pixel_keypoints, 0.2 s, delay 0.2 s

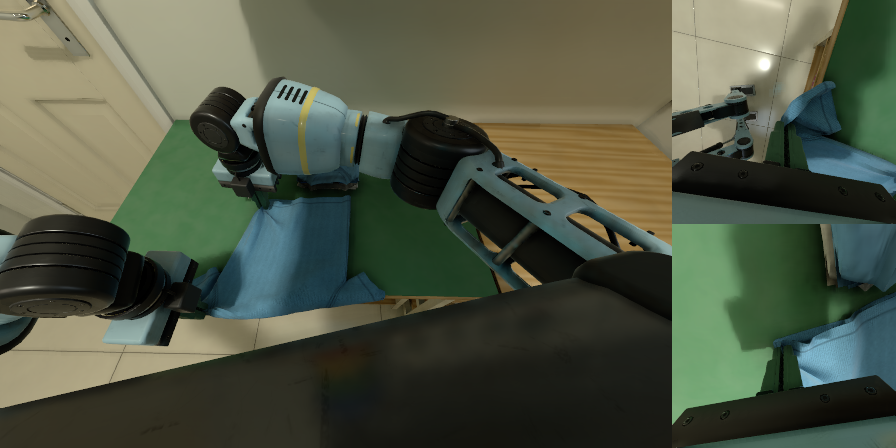R -168 -48 517, 0 52 86, 99 11 -7, 2. L -232 145 375, 1 52 86, 4 -86 52, 3. Base. Camera 430, 0 -52 -85

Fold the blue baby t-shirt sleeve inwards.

R406401458423462467429463467 L288591454351612463345630470
